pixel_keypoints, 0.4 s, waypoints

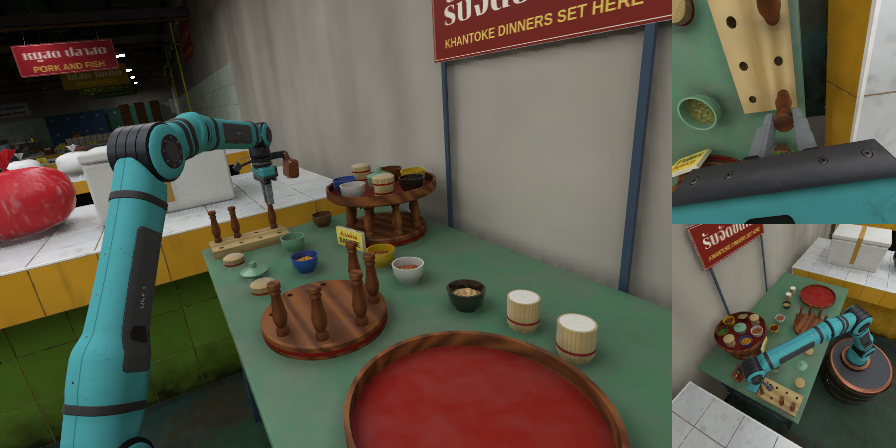R -235 -84 1408, 13 94 32, -48 -22 85, 25. Base. Camera 465, -13 -94 -31

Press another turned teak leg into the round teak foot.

R426408497433460505432458490 B500500500
